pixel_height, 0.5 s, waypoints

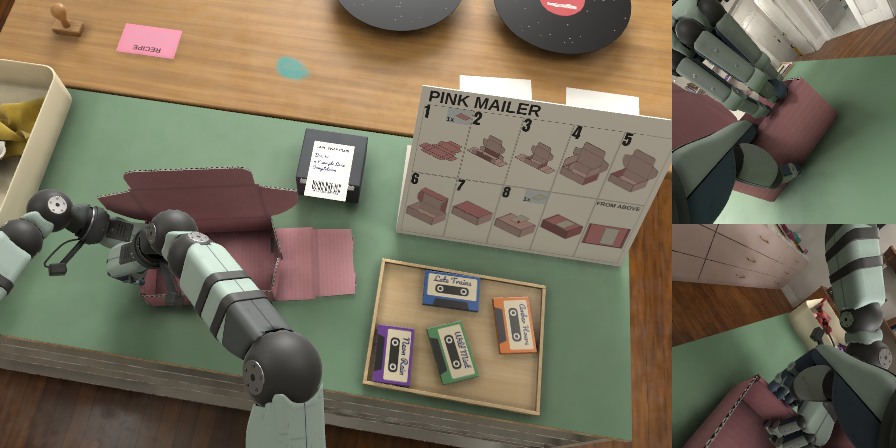R -329 1016 322, 0 100 1, -100 0 -1, 0, tips 13 53 98, 17 36 103, 4 35 101, -11 41 102. L -330 1083 382, 20 98 -4, -97 21 10, 5, tips 12 -31 104, 18 -50 105, 4 -48 104, -11 -47 101. Base. Camera 1100, 1 92 38, 100 -1 0

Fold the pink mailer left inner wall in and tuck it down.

R143282065499500499500t501501499i499496498m499502502r500501500 L152258017500500500495t500489496i500505498m500504498r500501499 B500500500
